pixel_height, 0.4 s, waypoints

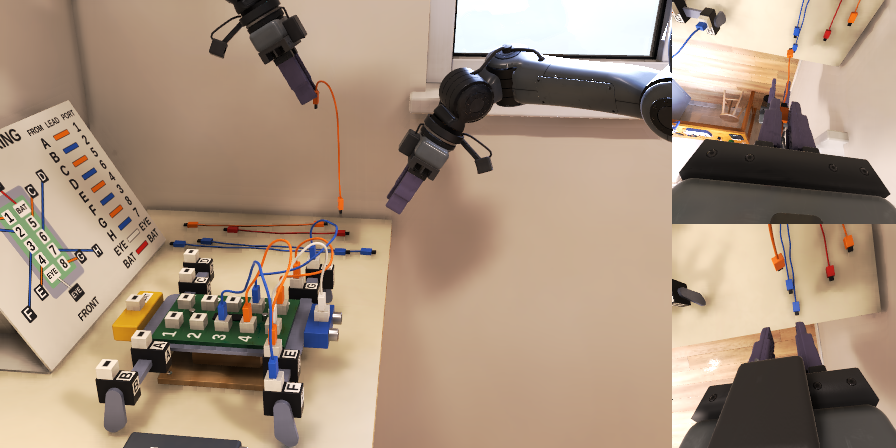R 103 389 1041, -49 87 6, 12 0 99, 31. L -47 211 1061, 50 86 -6, 12 0 99, 13. Base. Camera 504, 0 38 92, 100 0 0

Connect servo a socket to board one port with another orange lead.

R384199112500499501500 L306092293500500500487 B500500500
